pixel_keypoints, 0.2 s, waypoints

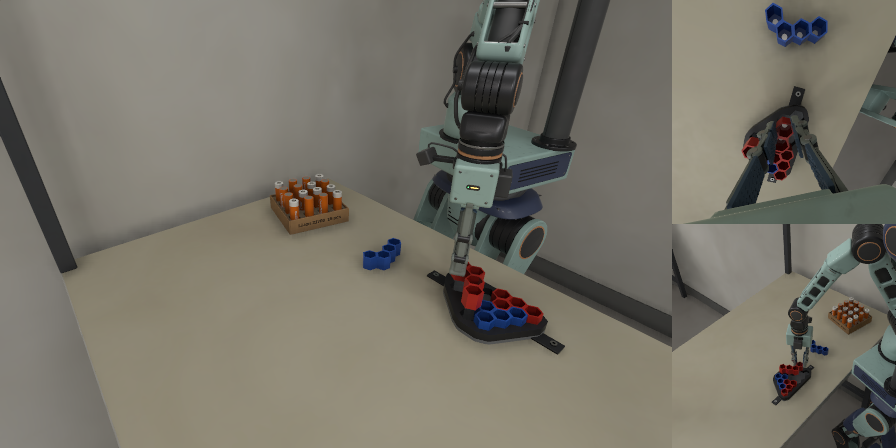R 212 58 668, 0 87 50, 35 -46 81, 25. Base. Camera 462, 0 -87 -50

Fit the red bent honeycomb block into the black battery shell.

R634457501621560506623543495
